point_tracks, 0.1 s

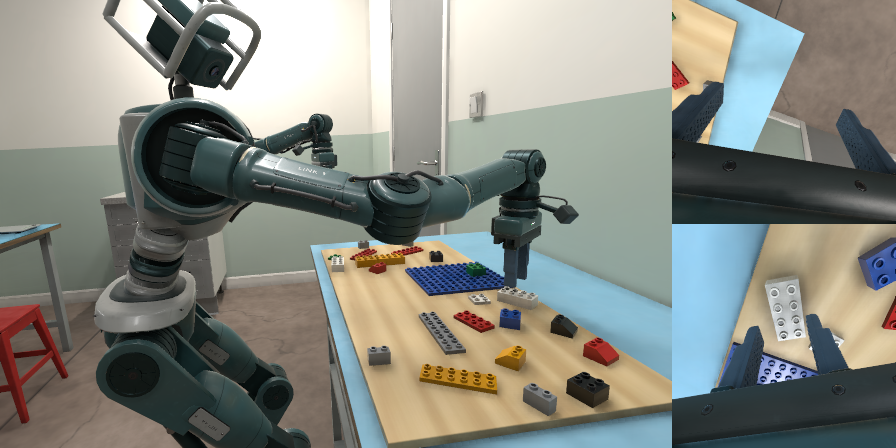R 345 101 722, 5 98 20, -71 18 -69, 43. L -38 -108 1217, 5 98 20, -30 -18 94, 110. Base. Camera 325, -5 -98 -21
0: (518.1, 213.9, 0.698)
1: (520.8, 271.1, 0.744)
2: (508.4, 280.0, 0.701)
10: (321.1, 151.9, 1.192)
11: (318.0, 187.7, 1.278)
12: (328.8, 191.7, 1.156)
base: (0.000, 0.000, 0.000)

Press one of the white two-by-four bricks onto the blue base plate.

0: (520.9, 217.5, 0.690)
1: (524.3, 275.2, 0.735)
2: (510.2, 284.0, 0.694)
10: (321.1, 151.9, 1.192)
11: (317.9, 187.8, 1.278)
12: (328.8, 191.8, 1.156)
